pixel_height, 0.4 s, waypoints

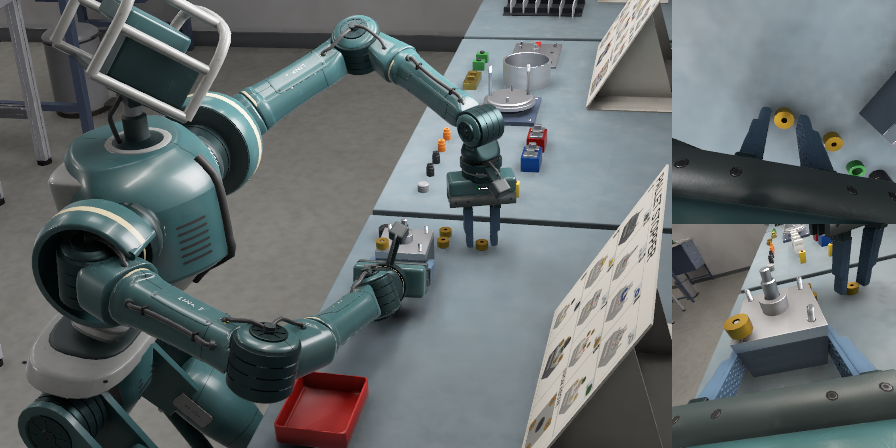R 46 917 1609, 22 30 93, 97 0 -23, 84. L 187 921 1694, 0 100 0, -100 0 -3, 30. Base. Camera 943, -3 46 89, 100 7 0

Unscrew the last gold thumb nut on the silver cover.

R401264027501501500490 L481221053500527500500 B500500500
